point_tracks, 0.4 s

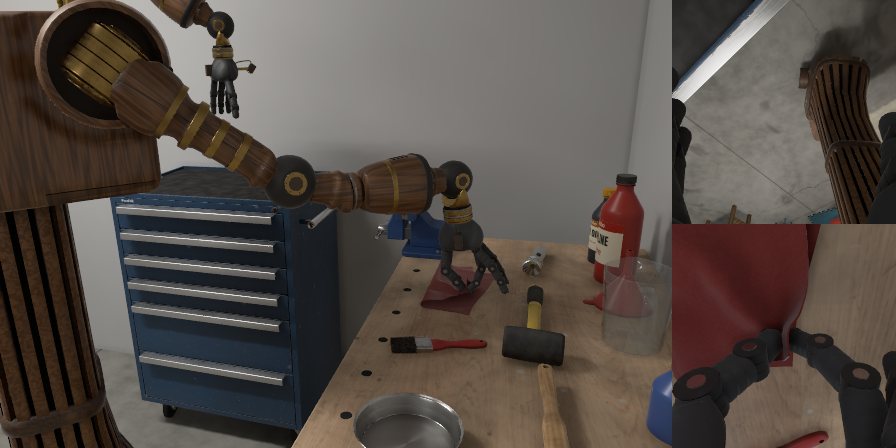R 281 130 1187, 17 95 26, 94 -9 -32, 0, tips 0 -9 146, 23 78 145, 0 6 148, -23 78 145. L -315 -330 1609, 3 95 30, 45 25 -86, 126, tips 0 76 145, 23 -74 147, 0 -74 147, -23 -74 147. Camera 534, -3 -95 -30
0: (459.0, 230.6, 1.155)
1: (460.8, 283.7, 1.190)
2: (470.3, 283.2, 1.183)
3: (0.000, -0.009, 0.146)
4: (0.023, 0.078, 0.145)
5: (0.000, 0.006, 0.148)
6: (-0.023, 0.078, 0.145)
10: (223.2, 67.1, 1.573)
11: (234.4, 111.8, 1.547)
12: (220.1, 107.9, 1.672)
13: (0.000, 0.076, 0.145)
14: (0.023, -0.074, 0.147)
15: (0.000, -0.074, 0.147)
16: (-0.023, -0.074, 0.147)

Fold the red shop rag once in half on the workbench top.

0: (458.3, 241.7, 1.129)
1: (457.1, 295.7, 1.164)
2: (466.6, 296.3, 1.155)
3: (0.000, 0.003, 0.140)
5: (0.000, -0.012, 0.139)
10: (224.0, 67.2, 1.573)
11: (235.1, 111.9, 1.547)
12: (220.9, 108.0, 1.672)
